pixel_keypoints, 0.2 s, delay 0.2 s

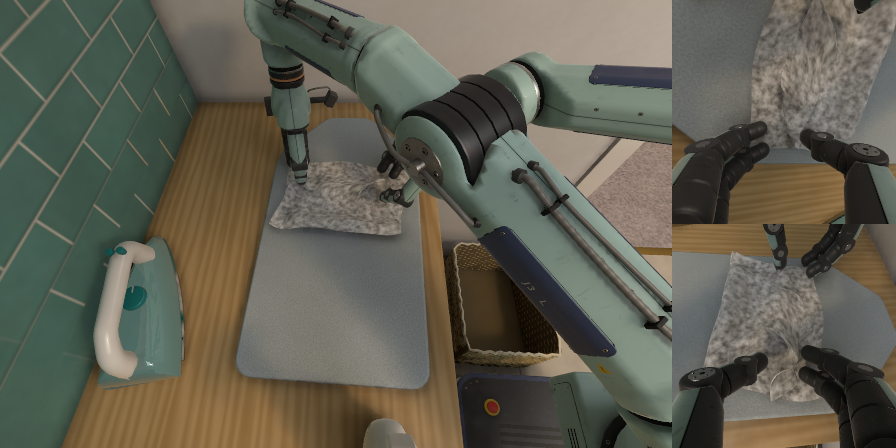R 108 -86 680, -49 32 81, 16 -88 45, 40, tips 0 -32 177, 15 31 178, -15 31 178. L -78 -122 711, 3 70 71, 17 70 -70, 40, tips 0 32 177, 15 -31 178, -15 -31 178. Camera 604, -5 -51 -86

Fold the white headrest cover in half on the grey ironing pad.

R595385509551454501555406514t500490500i500510500m500510500 L454326507464423495460390515t500511500i500489500m500490500
